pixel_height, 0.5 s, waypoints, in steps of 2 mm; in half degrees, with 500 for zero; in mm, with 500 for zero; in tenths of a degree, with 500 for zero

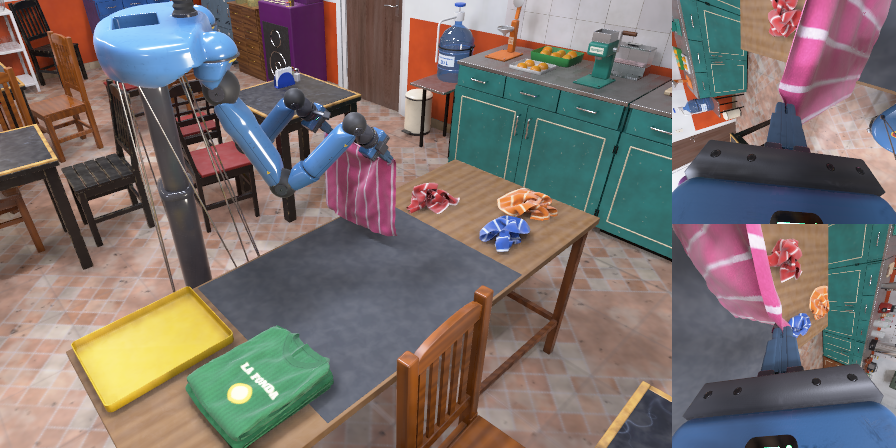R 150 786 1566, 51 74 43, 57 -67 47, 2. L -51 786 1808, 52 74 43, -57 67 -47, 2. Base. Camera 1981, -2 56 83, 100 3 0

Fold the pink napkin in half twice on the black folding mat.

R387157597499500500501 L329130597500500501498 B494494513
